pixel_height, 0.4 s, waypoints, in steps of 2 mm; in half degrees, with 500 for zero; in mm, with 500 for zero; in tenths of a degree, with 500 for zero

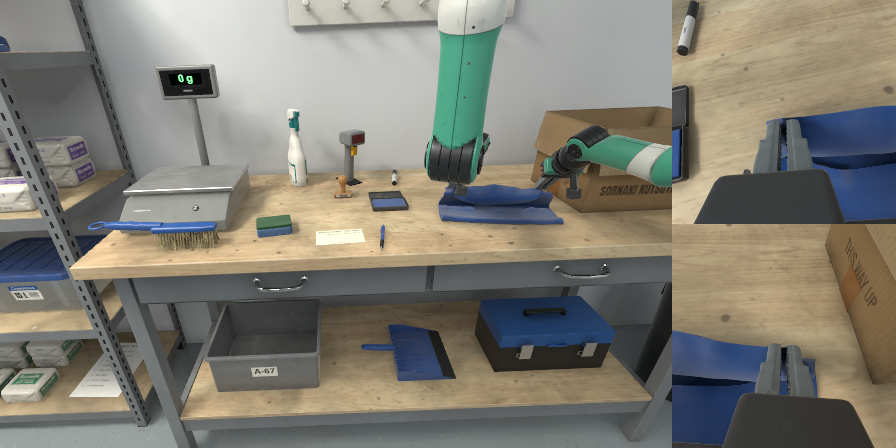R 567 371 936, 12 67 73, 99 1 -17, 5. L 332 375 978, 11 68 72, 99 0 -16, 5. Base. Camera 1355, -2 45 89, 100 4 0

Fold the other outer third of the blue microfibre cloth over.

R545204474514500498502 L454200474515500497502 B500500500
